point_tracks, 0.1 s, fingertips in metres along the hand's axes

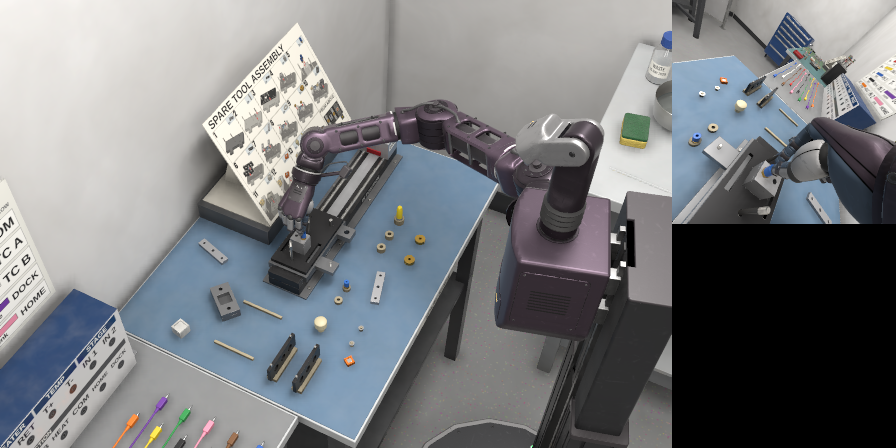R -76 12 1854, 1 66 75, -47 67 -58, 0, tips 13 35 105, 14 46 106, 5 37 63, -8 33 55, -18 33 50. Base. Camera 2391, -2 -66 -75
0: (298.3, 191.3, 1.763)
1: (303.0, 225.4, 1.859)
2: (298.5, 231.4, 1.848)
3 thumb: (0.013, 0.035, 0.105)
4 index: (0.014, 0.046, 0.106)
5 middle: (0.005, 0.037, 0.063)
6 ring: (-0.008, 0.033, 0.055)
7 little: (-0.018, 0.033, 0.050)
base: (0.000, 0.000, 0.000)

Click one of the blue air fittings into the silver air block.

0: (298.7, 193.2, 1.768)
1: (303.4, 227.1, 1.864)
2: (299.0, 233.1, 1.853)
3 thumb: (0.014, 0.043, 0.102)
4 index: (0.015, 0.039, 0.103)
5 middle: (0.005, 0.037, 0.062)
6 ring: (-0.008, 0.034, 0.055)
7 little: (-0.017, 0.033, 0.049)
